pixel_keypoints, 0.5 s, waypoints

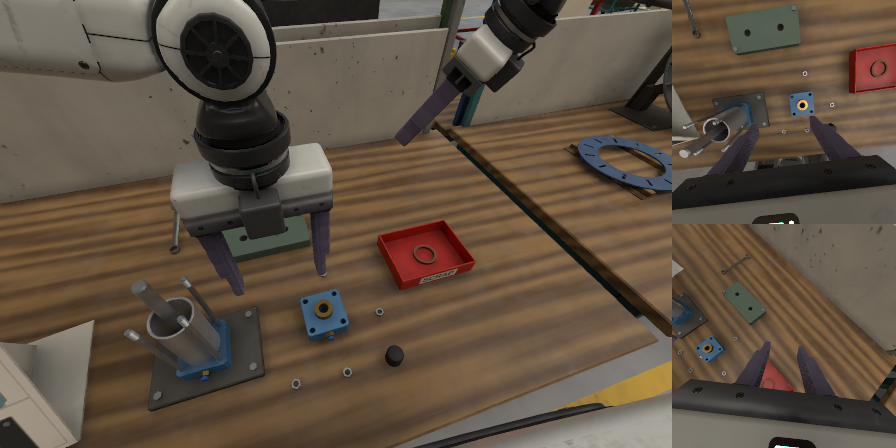R 126 -159 459, -42 38 83, 55 -62 56, 50. L -72 62 356, -1 67 74, 96 -21 20, 94. Base. Camera 493, 0 -67 -74

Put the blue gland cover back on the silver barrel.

R633264500566369499583343500 L484547794520597723452625738 B500500500
